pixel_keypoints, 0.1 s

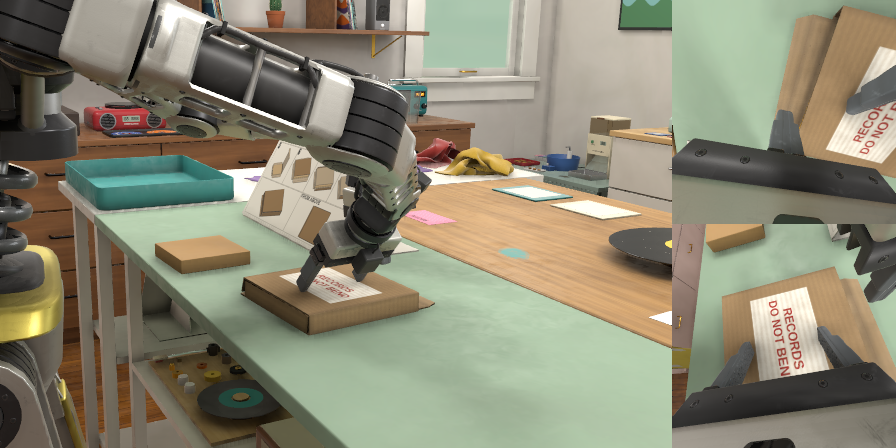R -5 80 1193, -38 59 71, 84 -11 54, 90. L 76 52 1294, 7 96 29, -83 21 -51, 0. Base. Camera 402, 2 -97 -23

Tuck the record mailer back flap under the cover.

R524523503461602500524585502 L554450514552558513564552515 B500500500
